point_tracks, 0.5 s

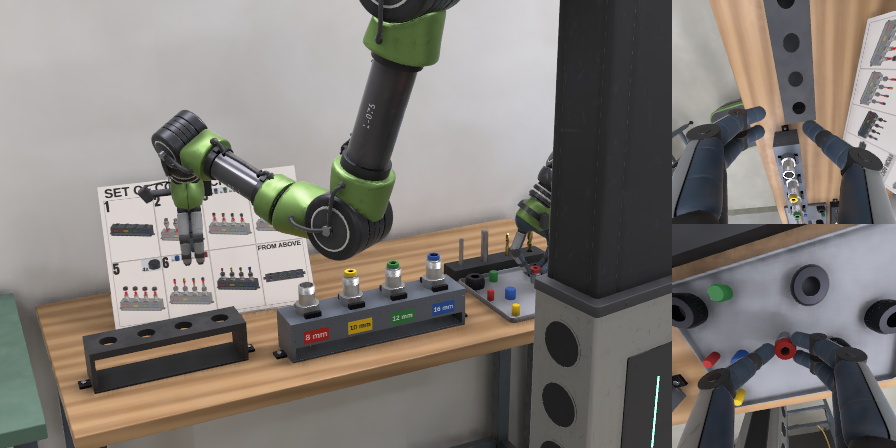R 427 91 2066, 4 94 35, 97 -12 21, 18, tips 0 -18 145, 12 16 146, -12 17 146. L -255 47 1725, 4 94 34, -14 -33 93, 41, tips 0 29 145, 12 -28 147, -12 -29 147. Base. Camera 1690, -3 -94 -35
0: (535.6, 212.6, 2.024)
1: (525.7, 266.4, 2.062)
2: (542.1, 264.1, 2.069)
3: (0.000, -0.018, 0.145)
4: (0.012, 0.016, 0.146)
5: (-0.012, 0.017, 0.146)
10: (186.4, 185.4, 1.684)
11: (192.4, 243.2, 1.753)
12: (192.5, 255.4, 1.696)
13: (0.000, 0.029, 0.145)
14: (0.012, -0.028, 0.147)
15: (-0.012, -0.029, 0.147)
base: (0.000, 0.000, 0.000)

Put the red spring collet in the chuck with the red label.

0: (493.9, 181.5, 1.976)
1: (488.0, 236.7, 2.015)
2: (498.1, 235.4, 2.020)
3: (0.000, -0.012, 0.143)
4: (0.012, 0.011, 0.145)
5: (-0.012, 0.013, 0.145)
10: (186.2, 185.4, 1.683)
11: (192.2, 243.2, 1.753)
12: (192.3, 255.5, 1.696)
14: (0.012, -0.029, 0.147)
15: (-0.012, -0.030, 0.146)
